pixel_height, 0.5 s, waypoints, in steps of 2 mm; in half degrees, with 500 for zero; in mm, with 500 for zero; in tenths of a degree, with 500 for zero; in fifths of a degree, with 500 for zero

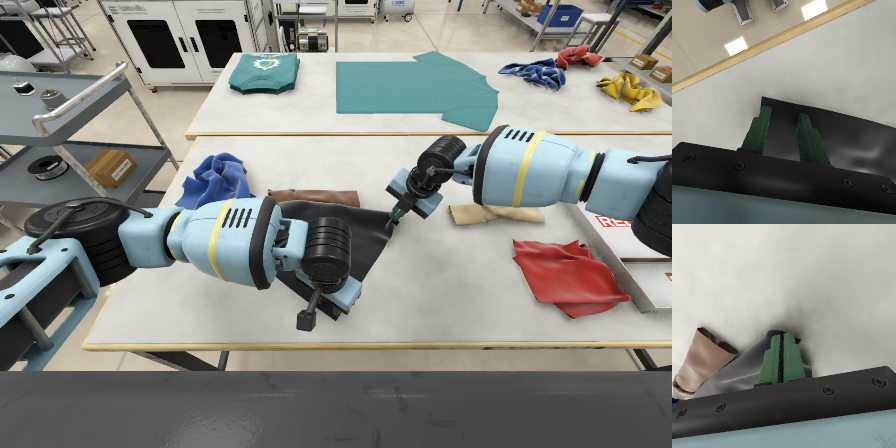R 153 512 431, -22 96 17, 77 27 -57, 3. L -13 526 204, 0 100 0, -82 0 57, 32. Base. Head 0 52. Camera 1359, 0 79 62, 100 0 0

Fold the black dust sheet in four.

R395213424500500500503 L328303415500500500491 B500500500 E500500
